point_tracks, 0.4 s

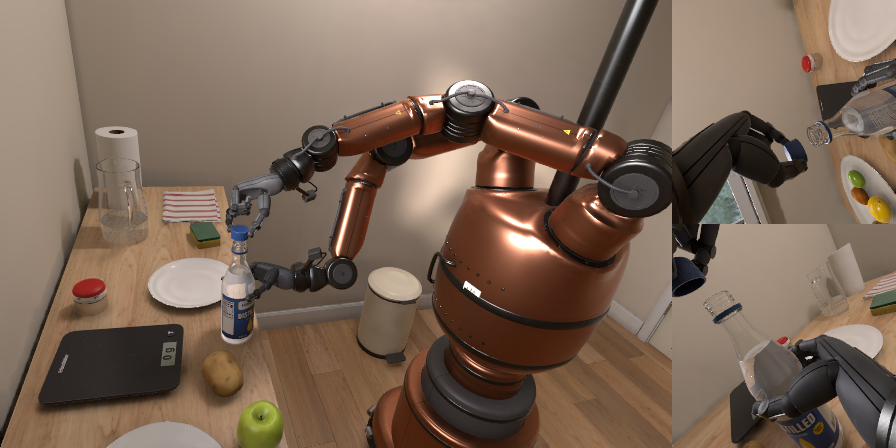R -195 128 835, -66 39 -64, -75 -39 53, 62, tips 13 2 104, 18 76 105, 3 77 105, -10 77 102. L -173 9 762, -21 91 -37, 98 19 -8, 14, tips 16 -21 104, 13 -58 105, 5 -38 52, -8 -36 47. Camera 650, 13 -88 -46
0: (281.8, 260.0, 0.912)
1: (250.6, 296.9, 0.814)
2: (224.8, 277.5, 0.857)
3: (0.013, 0.002, 0.104)
4: (0.018, 0.076, 0.105)
5: (0.003, 0.077, 0.105)
6: (-0.010, 0.077, 0.102)
10: (258.1, 171.2, 0.806)
11: (248.9, 229.7, 0.760)
12: (231.0, 226.1, 0.763)
13: (0.016, -0.021, 0.104)
14: (0.013, -0.058, 0.105)
15: (0.005, -0.038, 0.052)
16: (-0.008, -0.036, 0.047)

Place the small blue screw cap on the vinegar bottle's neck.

0: (281.7, 260.1, 0.912)
1: (247.6, 294.8, 0.818)
2: (227.4, 279.6, 0.853)
3: (0.014, 0.027, 0.102)
4: (0.018, 0.064, 0.105)
5: (0.003, 0.070, 0.104)
6: (-0.010, 0.073, 0.102)
10: (247.9, 170.9, 0.824)
11: (243.3, 228.0, 0.780)
12: (232.5, 226.8, 0.779)
13: (0.016, -0.057, 0.087)
14: (0.019, -0.023, 0.087)
